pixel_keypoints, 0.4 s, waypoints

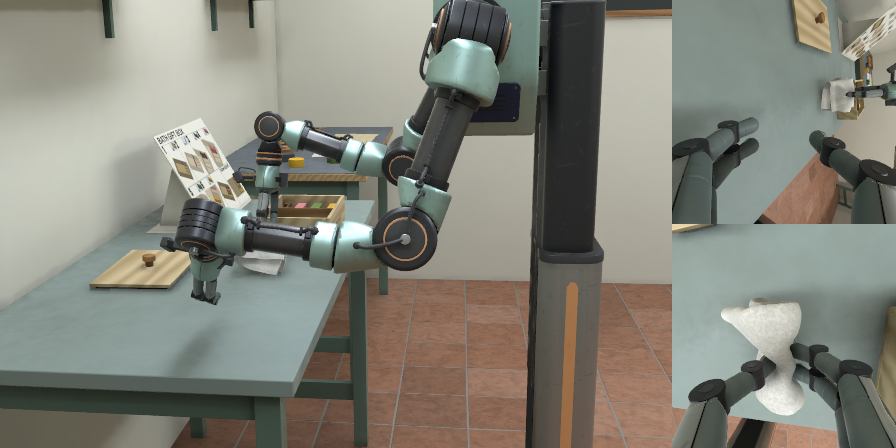R -164 12 1926, -7 100 7, 13 -6 99, 11, tips 0 -15 144, 12 13 146, -12 13 146. L -217 94 1518, -3 39 92, 27 -88 38, 50, tips 0 34 146, 12 -33 147, -12 -33 147. Base. Camera 563, -2 -97 -24

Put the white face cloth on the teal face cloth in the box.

R437402495429479503431478497t500518492i500485494m500487495 L373541500386552499375600501t500501500i500500500m500500500 B500500500
